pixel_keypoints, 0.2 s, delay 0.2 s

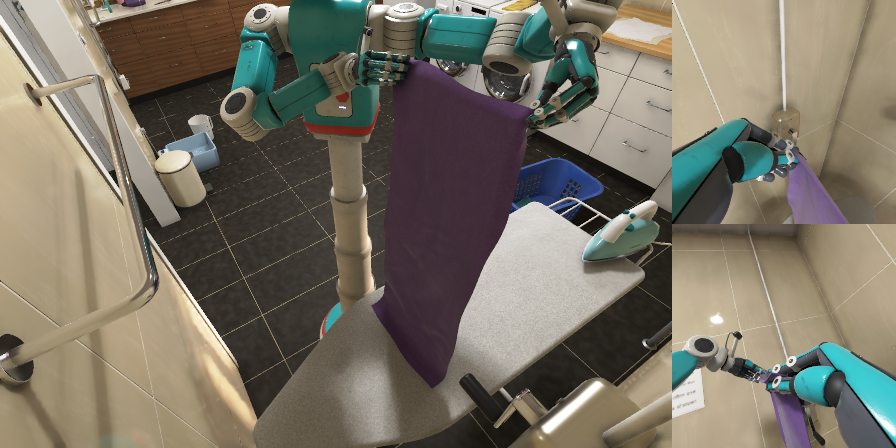R 103 -244 545, 91 21 -36, -40 19 -90, 0, tips 9 27 83, 17 34 83, 3 31 84, -8 28 81, -17 30 72. L 216 -118 395, -66 68 32, -35 -66 67, 0, tips 10 -30 82, 14 -36 84, 2 -29 83, -8 -29 81, -18 -30 72. Camera 1771, -9 -69 -72

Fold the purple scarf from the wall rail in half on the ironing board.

R495254500t502515495i496491496m501494497r500501500l500500500 L795199500686330503702346496t501487495i499509497m501503498r500499500l500500500
